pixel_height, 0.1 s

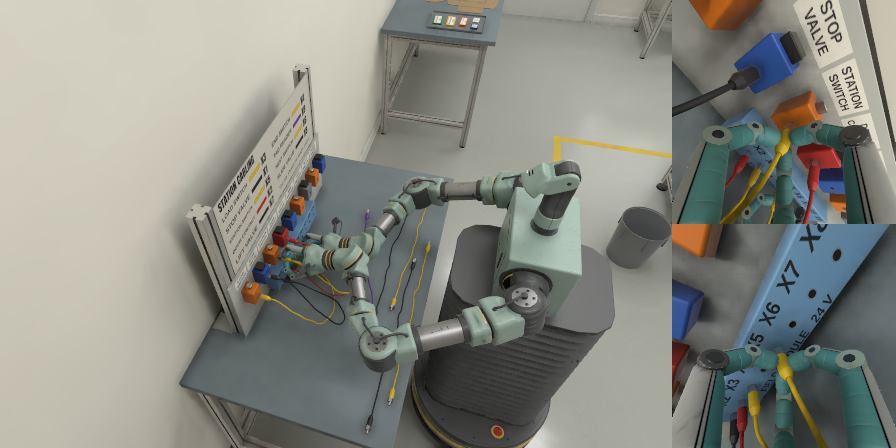R -154 1247 1009, -90 33 29, 32 94 -10, 11, tips 0 -15 132, 11 6 131, -11 6 131. L -199 1133 868, -89 34 30, -32 -94 10, 11, tips 0 15 132, 11 -6 131, -11 -6 131. Base. Camera 1299, -3 75 67, 100 3 0

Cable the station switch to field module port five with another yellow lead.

R303246048500500499489t500516489i482490484m517490485 L283259163500500499489t500485490i483510484m518510485
